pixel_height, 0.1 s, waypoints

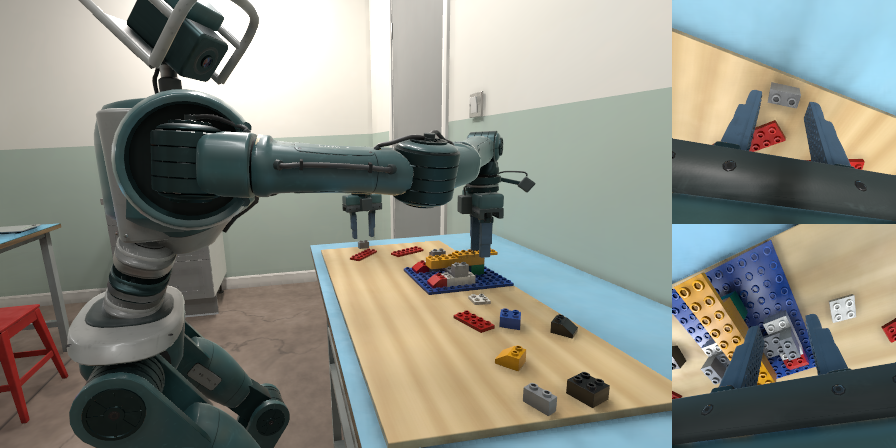R 294 226 766, 1 100 0, -2 0 -100, 42. L 70 269 1117, 0 100 0, 96 0 28, 43. Base. Camera 325, -1 21 98, 100 5 0

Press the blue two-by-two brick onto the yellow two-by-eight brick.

R493269083500527501500 L362233057 B500500500
